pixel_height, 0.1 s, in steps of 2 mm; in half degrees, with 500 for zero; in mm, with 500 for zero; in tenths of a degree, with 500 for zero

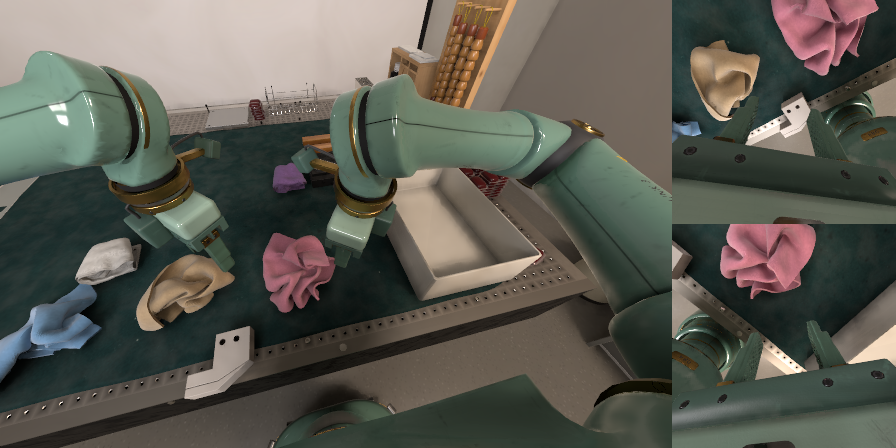R 20 305 215, -9 99 14, 34 -10 93, 55. L -196 295 191, 0 100 -1, 86 0 -51, 60. Base. Camera 1290, 0 76 65, 100 0 0

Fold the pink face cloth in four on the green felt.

R343244489507485501500 L209252498 B500500500
